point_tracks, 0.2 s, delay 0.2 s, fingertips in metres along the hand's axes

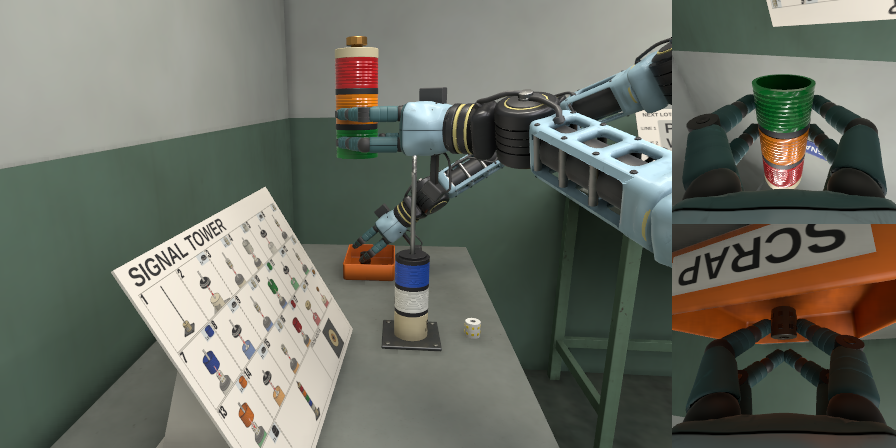R 64 65 1169, -68 59 44, -37 24 -90, 20, tips 19 -18 130, 19 18 131, -19 6 127, -19 -6 127. L 33 -133 651, -81 -13 57, -58 22 -78, 52, tips 19 34 131, 19 -34 131, -19 -34 131, -19 34 131. Base. Camera 407, -2 -97 -25
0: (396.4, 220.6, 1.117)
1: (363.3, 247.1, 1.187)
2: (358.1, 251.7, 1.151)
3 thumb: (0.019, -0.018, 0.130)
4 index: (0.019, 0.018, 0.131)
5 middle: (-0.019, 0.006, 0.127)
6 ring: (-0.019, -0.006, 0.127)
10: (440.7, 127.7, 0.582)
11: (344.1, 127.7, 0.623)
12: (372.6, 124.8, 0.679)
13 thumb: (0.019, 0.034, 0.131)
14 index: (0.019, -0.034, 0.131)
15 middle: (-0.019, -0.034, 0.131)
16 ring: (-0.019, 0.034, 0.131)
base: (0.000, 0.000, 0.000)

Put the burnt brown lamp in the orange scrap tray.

0: (396.8, 224.0, 1.118)
1: (364.4, 249.7, 1.193)
2: (357.8, 255.6, 1.148)
3 thumb: (0.019, -0.024, 0.130)
4 index: (0.019, 0.024, 0.131)
5 middle: (-0.019, 0.012, 0.127)
6 ring: (-0.019, -0.012, 0.127)
10: (441.1, 127.6, 0.582)
11: (347.6, 126.9, 0.628)
12: (370.1, 124.6, 0.673)
13 thumb: (0.019, 0.017, 0.128)
14 index: (0.019, -0.010, 0.124)
15 middle: (-0.019, -0.009, 0.124)
16 ring: (-0.019, 0.008, 0.124)
